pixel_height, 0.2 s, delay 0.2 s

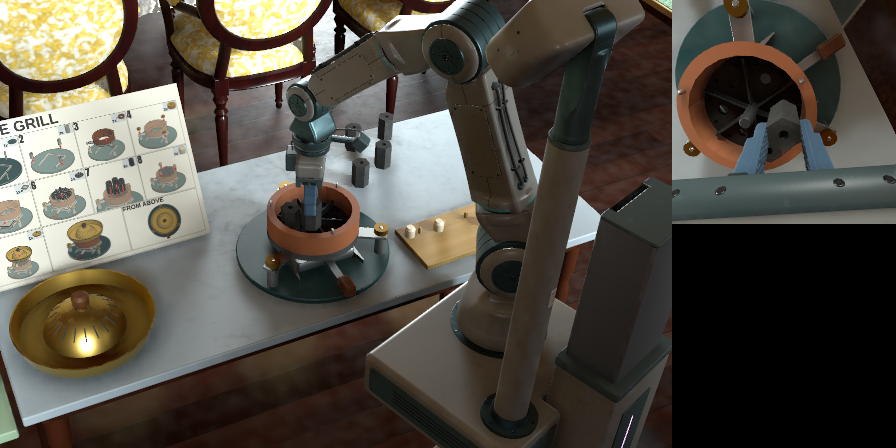R -12 1101 1407, 0 100 0, -7 0 -100, 31. Base. Camera 1259, 2 63 77, 100 -3 0

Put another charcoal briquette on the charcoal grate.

R310206146500500500495 B500500500
